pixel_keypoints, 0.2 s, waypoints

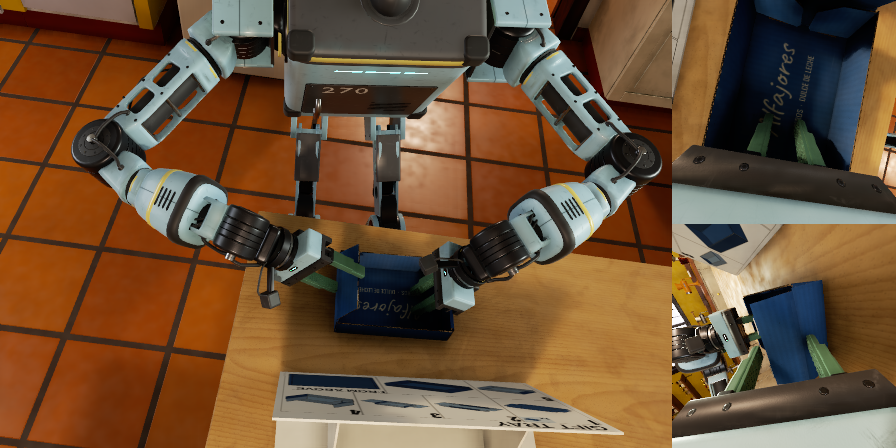R 14 94 995, 77 39 51, -64 42 65, 62. L 150 138 1048, -50 48 72, 4 -82 57, 31. Base. Camera 942, 9 -57 -82

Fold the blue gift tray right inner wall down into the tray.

R448546506520567500494592500 L621574510579597509580634509 B500500500
